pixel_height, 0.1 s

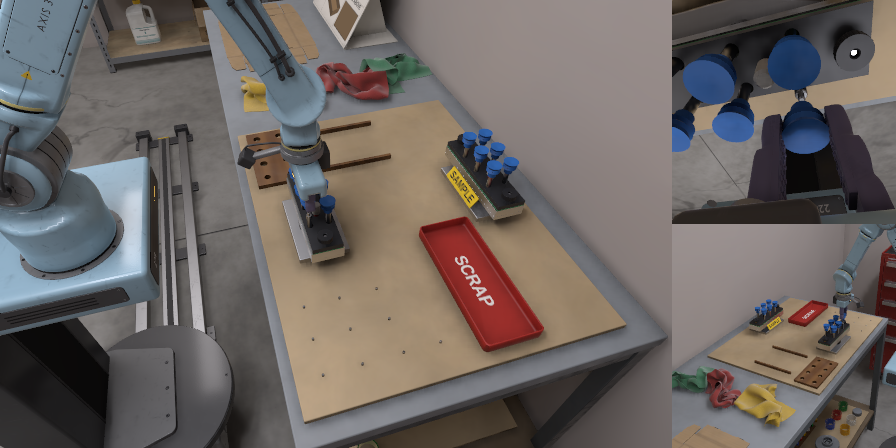R -63 538 581, 0 100 0, 27 0 -96, 26. Base. Camera 683, -1 73 69, 100 2 0

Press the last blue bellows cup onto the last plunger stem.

R306193144500500500492 B500500500
